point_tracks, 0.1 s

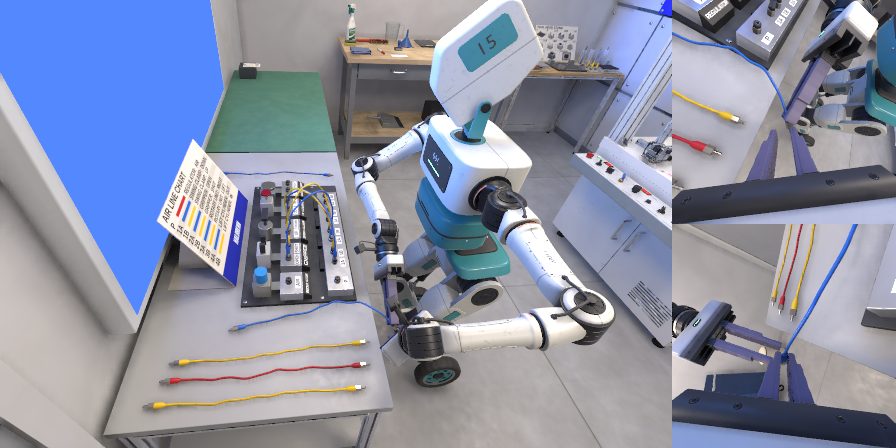R 152 259 915, 3 94 -34, -18 34 92, 12. L 159 285 882, -2 26 97, 77 -61 18, 23. Base. Camera 816, 6 -75 -65
0: (387.7, 274.9, 0.956)
1: (393.6, 318.7, 0.901)
2: (389.6, 319.6, 0.930)
10: (406.5, 335.9, 0.766)
11: (402.4, 327.4, 0.885)
12: (390.0, 338.7, 0.878)
base: (0.000, 0.000, 0.000)

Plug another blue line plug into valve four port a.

0: (387.7, 274.9, 0.956)
1: (392.8, 318.9, 0.906)
2: (390.3, 319.4, 0.924)
10: (393.4, 330.4, 0.752)
11: (393.0, 330.4, 0.867)
12: (378.3, 338.7, 0.859)
